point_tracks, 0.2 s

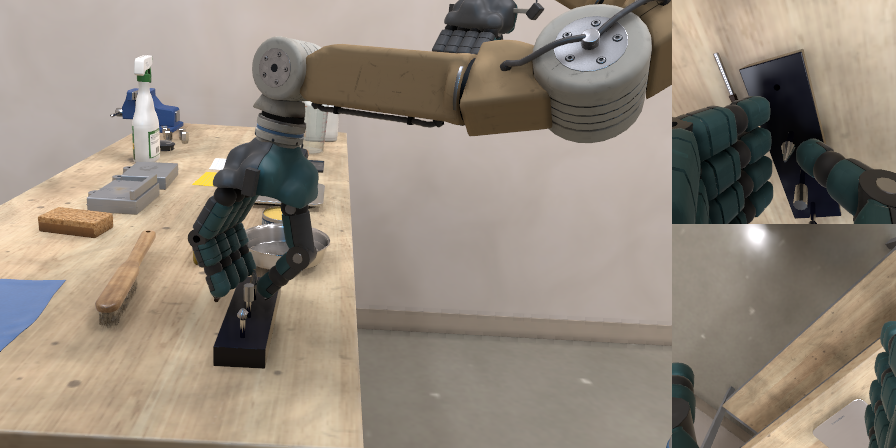R 271 -265 1176, -6 95 32, -71 19 -68, 156, tips 0 -96 181, 43 93 184, 14 93 184, -14 93 184, -43 93 184. L -111 65 790, -22 93 29, 94 28 -19, 21, tips 0 25 180, 43 -22 183, 14 -22 183, -14 -22 183, -43 -22 183. Camera 388, 6 -94 -32
0: (481.9, 22.5, 1.137)
1: (497.7, 85.6, 1.236)
2: (447.2, 88.9, 1.116)
3: (0.000, -0.096, 0.181)
4: (0.043, 0.093, 0.184)
5: (0.014, 0.093, 0.184)
6: (-0.014, 0.093, 0.184)
7: (-0.043, 0.093, 0.184)
10: (268.1, 185.8, 0.755)
11: (265.1, 277.5, 0.786)
12: (236.3, 268.1, 0.793)
13: (0.000, 0.025, 0.180)
14: (0.043, -0.022, 0.183)
15: (0.014, -0.022, 0.183)
16: (-0.014, -0.022, 0.183)
17: (-0.043, -0.022, 0.183)

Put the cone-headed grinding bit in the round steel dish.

0: (482.2, 22.3, 1.136)
1: (498.0, 85.6, 1.234)
2: (447.4, 88.8, 1.115)
10: (268.4, 188.5, 0.754)
11: (265.4, 280.3, 0.785)
12: (236.0, 270.6, 0.793)
13: (0.000, 0.026, 0.180)
15: (0.014, -0.022, 0.184)
16: (-0.014, -0.022, 0.184)
